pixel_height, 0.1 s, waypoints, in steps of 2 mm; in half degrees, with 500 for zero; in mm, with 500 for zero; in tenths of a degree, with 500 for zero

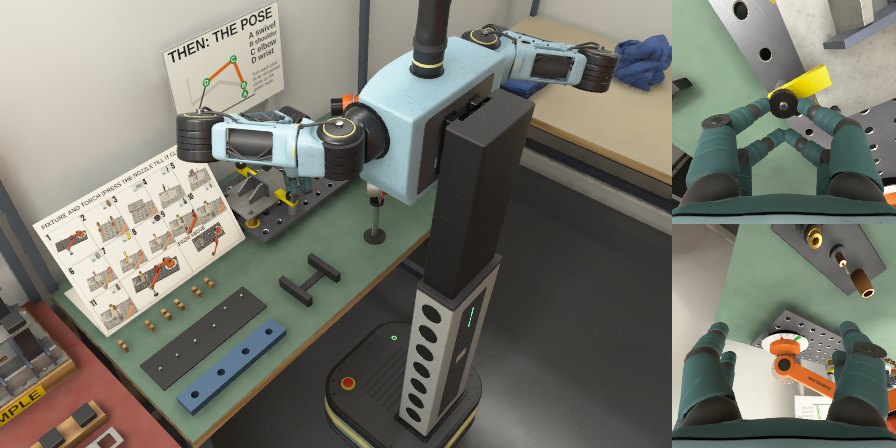R 311 946 1479, -50 87 6, -12 0 -99, 112, tips 19 -66 131, 19 66 131, -19 66 131, -19 -66 131. L -106 1030 1157, 0 100 1, -32 0 95, 22, tips 19 19 131, 19 -20 131, -19 -4 126, -19 6 127. Base. Camera 1987, 0 70 71, 100 1 0

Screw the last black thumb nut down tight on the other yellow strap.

R443096520500500500500t500500500i500500500m500500500r500500500 L297193478500536500485t500479491i500529486m500514492r500486492 B500500500
